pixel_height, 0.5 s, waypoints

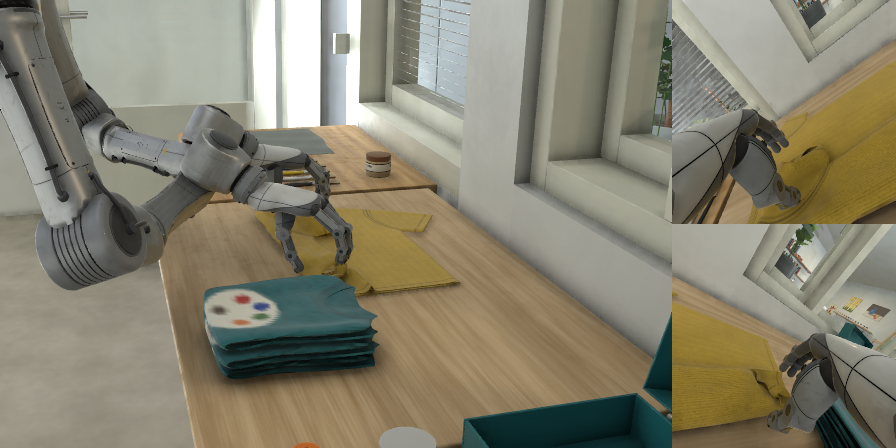R -20 483 1223, 33 94 -8, 91 -34 -24, 62, tips 12 12 134, 25 89 136, 6 90 135, -11 90 131. L -56 481 1481, 32 94 12, -88 34 -33, 61, tips 12 -12 134, 25 -89 135, 7 -90 136, -12 -90 131. Base. Camera 532, 0 33 94, 100 -1 0

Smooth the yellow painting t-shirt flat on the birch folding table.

R331262041500500500499t501501500i500500500m500499500r500500500 L311208043500500500499t500500500m500501500r500500500
